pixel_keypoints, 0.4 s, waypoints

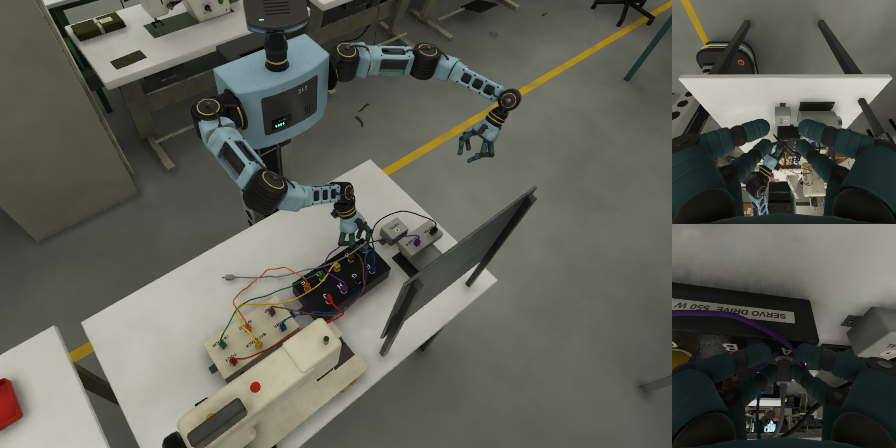R 82 72 1434, 32 78 54, 68 -58 44, 20, tips 19 -19 109, 19 18 108, -19 13 129, -19 -14 129. L 459 -238 1457, -44 73 53, 61 68 -42, 24, tips 19 20 109, 19 -20 109, -19 -21 131, -19 21 131. Base. Camera 1306, 6 -55 -83

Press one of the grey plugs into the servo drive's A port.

R512491504518538502528525505t500500500i500500501m500485494r500515493 L652353500634401501626393498i500500500m500500499r500500500 B500500500
